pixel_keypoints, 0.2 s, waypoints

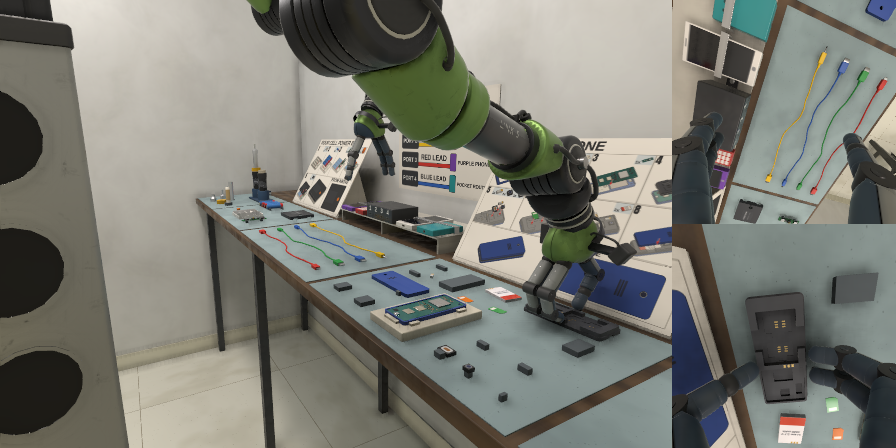R 342 136 614, 2 98 21, -88 11 -45, 47, tips 0 -33 129, 12 32 131, -12 32 130. L 86 -132 1043, 2 98 21, -74 16 -66, 126, tips 0 75 145, 12 -74 147, -12 -74 147. Base. Camera 280, -2 -98 -21

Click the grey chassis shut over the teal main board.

R733518500737627497713640503t500505500i500495500m500495500 L532349500 B500500500
